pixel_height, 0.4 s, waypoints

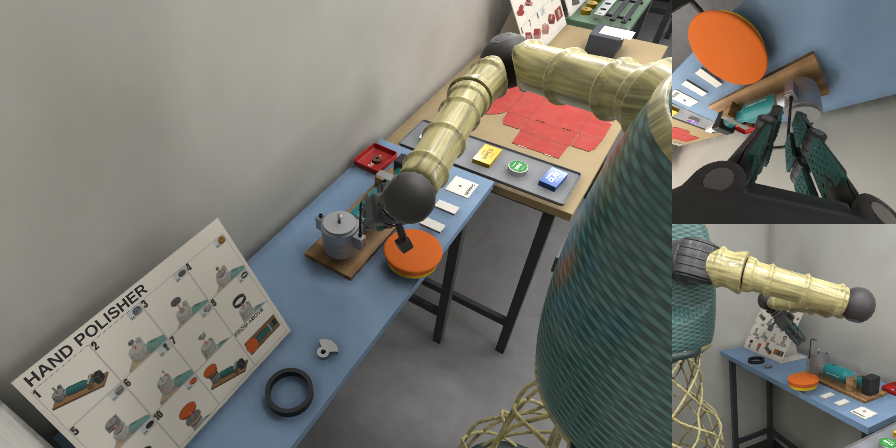R 50 736 751, -21 78 59, -98 -14 -16, 16. Base. Camera 929, -3 71 71, 100 4 0

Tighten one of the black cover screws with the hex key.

R372200237467545506500
